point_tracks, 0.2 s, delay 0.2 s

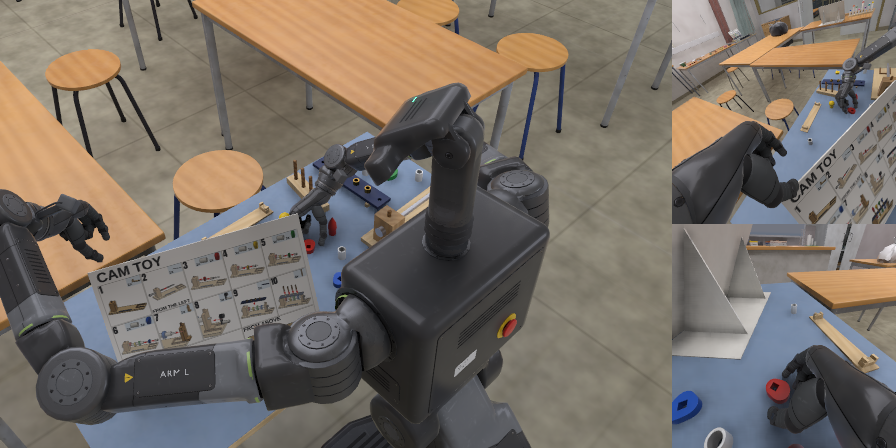R -69 46 1524, 9 98 19, -99 11 -10, 30, tips 15 16 124, 15 78 125, 7 44 74, -10 40 66, -21 39 59. L -438 39 1120, 34 65 68, 4 71 -70, 23, tips 15 -21 124, 15 -73 125, 6 -43 74, -10 -40 66, -22 -39 60. Base. Camera 1878, 0 -70 -72
0: (302.9, 194.6, 1.502)
1: (317.5, 240.2, 1.527)
2: (297.8, 242.5, 1.522)
3: (0.015, 0.016, 0.124)
4: (0.015, 0.078, 0.125)
5: (0.007, 0.044, 0.074)
6: (-0.010, 0.040, 0.066)
7: (-0.021, 0.039, 0.059)
10: (57.6, 200.9, 1.038)
11: (97.3, 252.8, 1.105)
12: (102.7, 235.8, 1.135)
13: (0.015, -0.021, 0.124)
14: (0.015, -0.073, 0.125)
15: (0.006, -0.043, 0.074)
16: (-0.010, -0.040, 0.066)
17: (-0.022, -0.039, 0.060)
base: (0.000, 0.000, 0.000)

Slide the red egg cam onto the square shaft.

0: (303.0, 194.5, 1.502)
1: (311.8, 240.8, 1.526)
2: (303.5, 241.7, 1.523)
3: (0.015, 0.030, 0.125)
4: (0.015, 0.063, 0.125)
10: (57.5, 200.9, 1.038)
11: (97.3, 252.8, 1.105)
12: (102.7, 235.8, 1.135)
15: (0.006, -0.044, 0.073)
17: (-0.021, -0.039, 0.059)
